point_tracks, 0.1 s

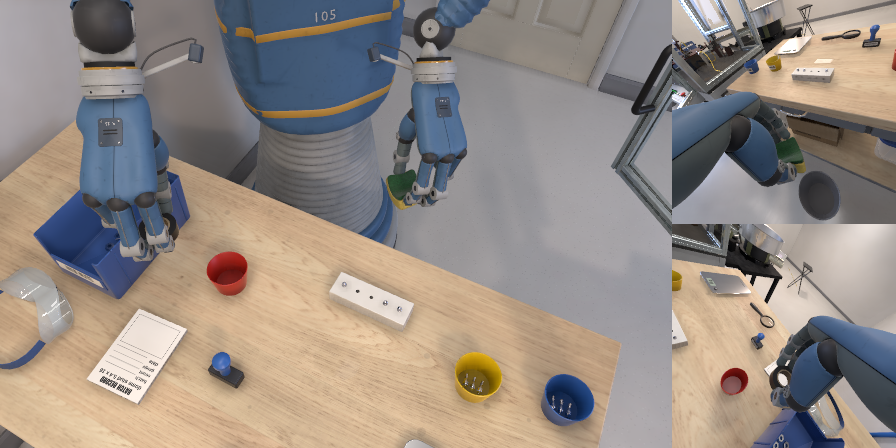R -290 2 893, 0 61 79, 4 79 -61, 51, tips 27 32 198, 42 108 200, 11 111 199, -19 69 90. L 158 -94 1187, -21 62 75, -35 -77 54, 59, tips 26 -34 199, 42 -119 200, 11 -119 200, -18 -65 105. Camera 1761, 0 -61 -79
0: (136.7, 174.0, 0.799)
1: (161.3, 207.4, 0.915)
2: (154.5, 241.8, 0.871)
3: (0.027, 0.032, 0.198)
4: (0.042, 0.108, 0.200)
5: (0.011, 0.111, 0.199)
6: (-0.019, 0.069, 0.090)
10: (426.1, 139.3, 1.097)
11: (400.0, 167.0, 1.208)
12: (415.1, 193.4, 1.166)
13: (0.026, -0.034, 0.199)
14: (0.042, -0.119, 0.200)
15: (0.011, -0.119, 0.200)
16: (-0.018, -0.065, 0.105)

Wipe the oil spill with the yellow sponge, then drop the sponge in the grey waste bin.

0: (136.5, 174.3, 0.799)
1: (160.5, 211.0, 0.911)
2: (155.1, 238.3, 0.876)
3: (0.028, 0.049, 0.195)
4: (0.041, 0.098, 0.198)
5: (0.011, 0.104, 0.197)
10: (421.9, 156.6, 1.141)
11: (398.5, 183.4, 1.249)
12: (410.2, 204.5, 1.216)
13: (0.026, -0.040, 0.198)
14: (0.042, -0.116, 0.199)
15: (0.011, -0.116, 0.200)
